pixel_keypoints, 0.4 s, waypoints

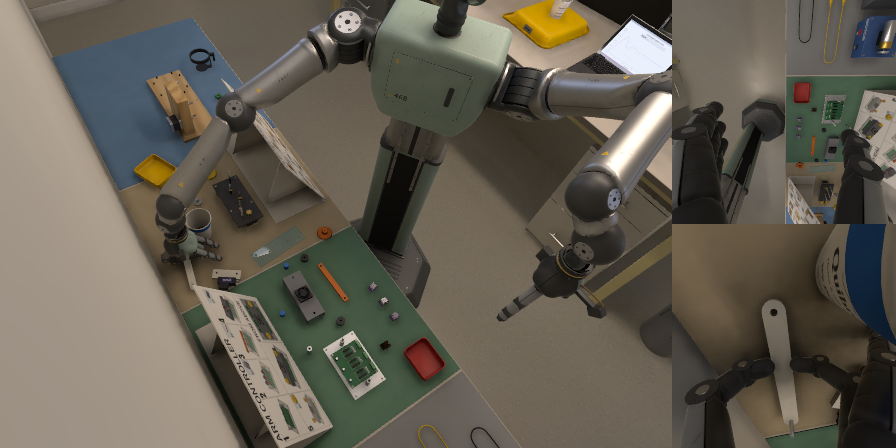R -453 110 1417, -8 53 84, 94 -23 24, 14, tips 0 -19 129, 23 93 137, 0 13 130, -23 92 138. L 395 151 932, -8 53 84, -87 37 -32, 126, tips 0 76 145, 23 -74 147, 0 -74 147, -23 -74 147. Base. Camera 2160, 8 -53 -84

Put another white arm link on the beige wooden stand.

R347516469351549471358547469t500513492i500491505m500479486r500496503 L724570500 B500500500
